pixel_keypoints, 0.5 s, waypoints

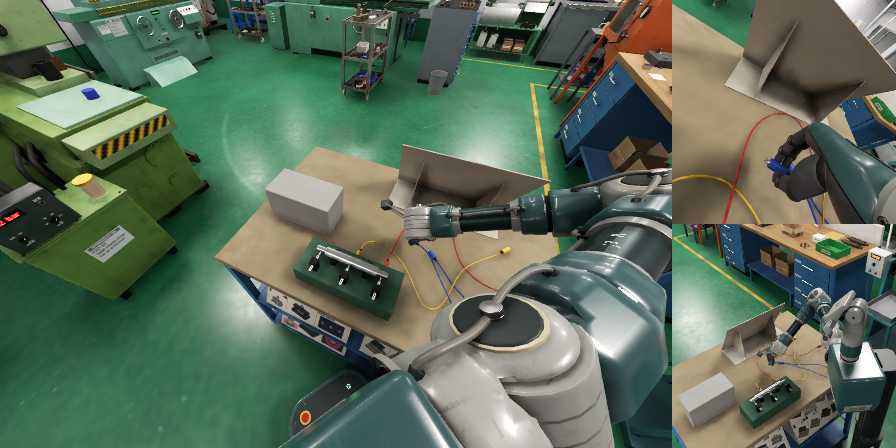R 253 52 724, -1 61 79, 70 -57 44, 10, tips 15 34 124, 23 59 125, 7 59 125, -10 43 56, -22 41 51. Base. Head -30 52. Camera 686, 0 -61 -79

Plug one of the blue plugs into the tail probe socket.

R570479516560517518561509515t501515495i499493497m499492497r500500500l500500500 B500500500 E501500
